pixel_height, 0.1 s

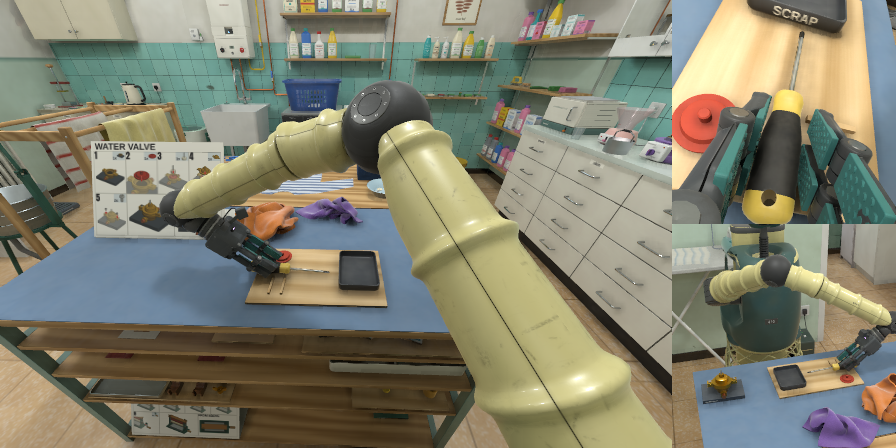R -171 429 478, 76 65 -5, -7 0 -100, 32. Camera 474, 0 55 84, 100 0 0

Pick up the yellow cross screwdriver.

R264248085512504509468
